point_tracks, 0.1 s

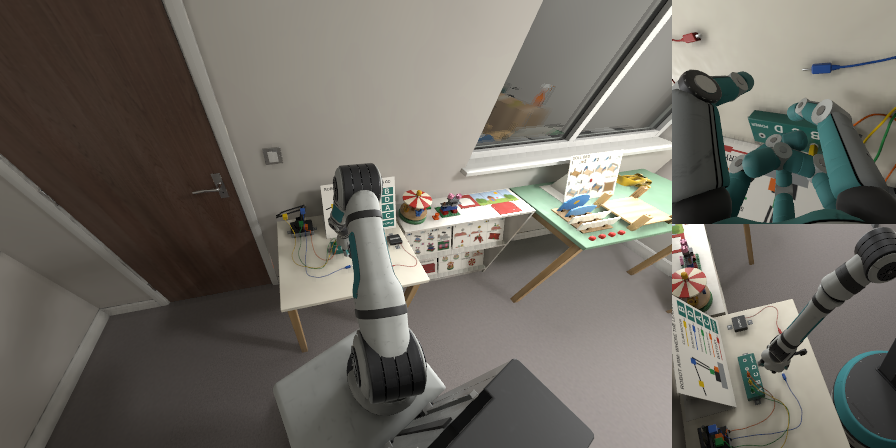R 81 126 1105, 28 56 78, -70 -44 56, 53, tips 0 -61 146, 19 -6 147, -12 -18 91, -12 16 147, 14 5 119. Base. Camera 966, 0 -71 -71
0: (345.6, 236.1, 1.011)
1: (357.0, 252.3, 1.084)
2: (346.2, 244.8, 1.125)
3: (0.000, -0.061, 0.146)
4: (0.019, -0.006, 0.147)
5: (-0.012, -0.018, 0.091)
6: (-0.012, 0.016, 0.147)
7: (0.014, 0.005, 0.119)
base: (0.000, 0.000, 0.000)

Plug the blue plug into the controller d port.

0: (341.1, 239.6, 1.009)
1: (356.1, 254.1, 1.077)
2: (344.9, 248.1, 1.121)
4: (0.019, -0.007, 0.147)
5: (-0.012, -0.017, 0.094)
7: (0.016, 0.006, 0.115)
